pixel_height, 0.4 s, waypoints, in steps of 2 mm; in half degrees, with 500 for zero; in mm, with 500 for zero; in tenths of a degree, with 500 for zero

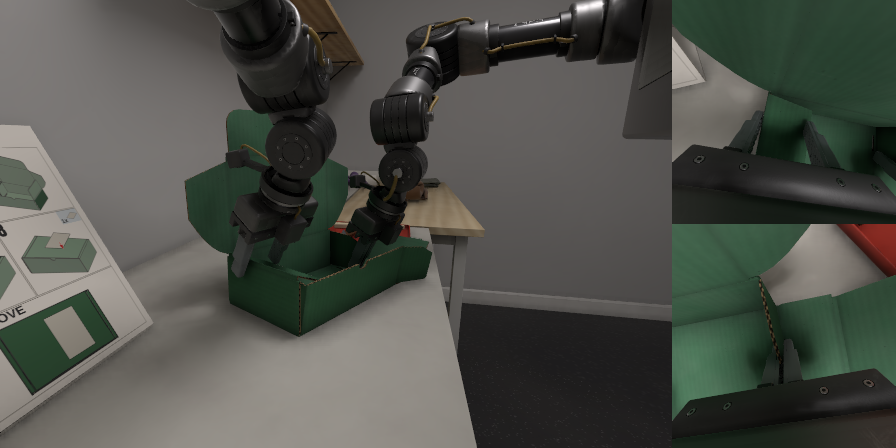R 42 231 679, -35 90 26, 61 1 79, 2. L -116 180 532, -37 85 38, 66 -5 75, 57. Base. Camera 1052, 0 22 97, 100 -1 0

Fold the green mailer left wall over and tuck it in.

R353263409500500499498 L254262434501500499497 B500500502
